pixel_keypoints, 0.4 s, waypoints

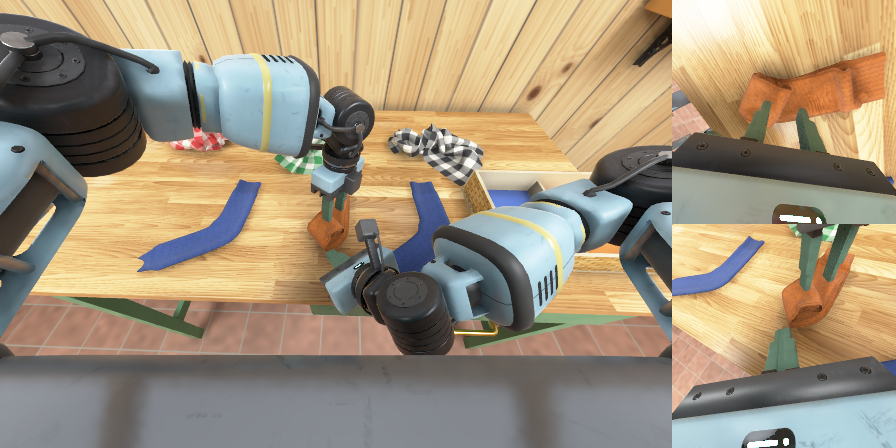R -5 63 431, -45 -18 88, 82 -47 32, 0. L -6 -31 509, -11 68 73, 59 -55 59, 37. Base. Head 0 55. Camera 1249, 0 -57 -82

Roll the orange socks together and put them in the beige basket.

R532585501 L501414477505471489485493481 B500500500
